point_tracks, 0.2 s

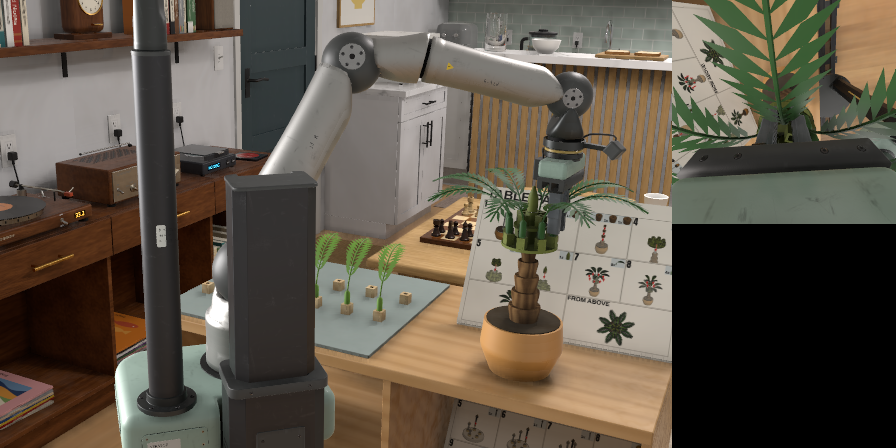R 380 2 1442, -2 96 29, -53 23 -81, 17. Base. Camera 686, 2 -96 -28
0: (562.1, 155.8, 1.407)
1: (558.7, 221.7, 1.457)
2: (552.0, 226.7, 1.427)
base: (0.000, 0.000, 0.000)

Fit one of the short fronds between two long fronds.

0: (562.4, 151.7, 1.406)
1: (559.9, 217.3, 1.458)
2: (551.5, 223.3, 1.421)
